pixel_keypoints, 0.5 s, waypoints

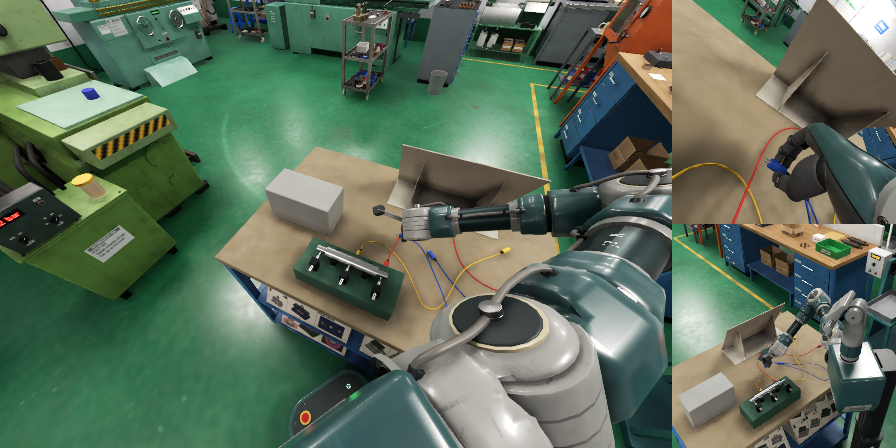R 227 40 731, 0 60 80, 48 -70 53, 10, tips 15 34 124, 23 59 125, 7 59 125, -10 43 56, -22 41 51. Base. Head -30 52. Camera 686, 0 -61 -79

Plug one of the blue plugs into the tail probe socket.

R564478510556516515556508509t501515495i499493497m499492497r500500500l500500500 B500500500 E501500
